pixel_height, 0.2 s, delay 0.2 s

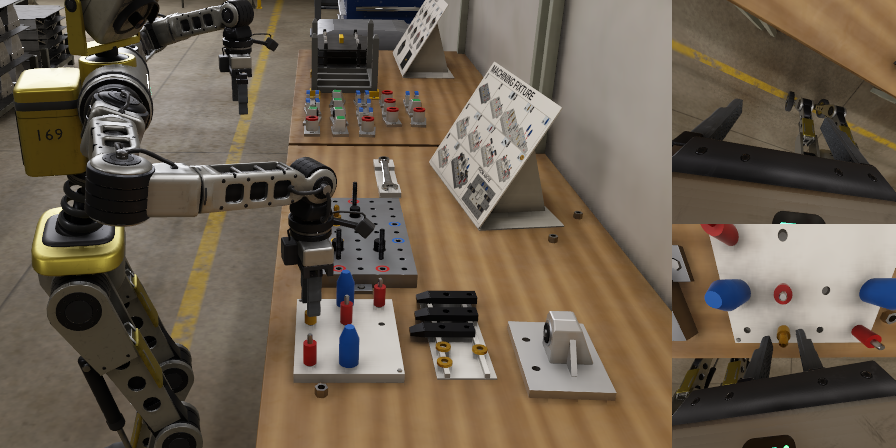R -30 633 1104, 0 100 0, 24 0 -97, 34. L -222 508 1837, 0 100 0, 24 0 -97, 110. Base. Camera 690, 1 41 91, 100 -2 0

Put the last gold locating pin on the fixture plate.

R310313035
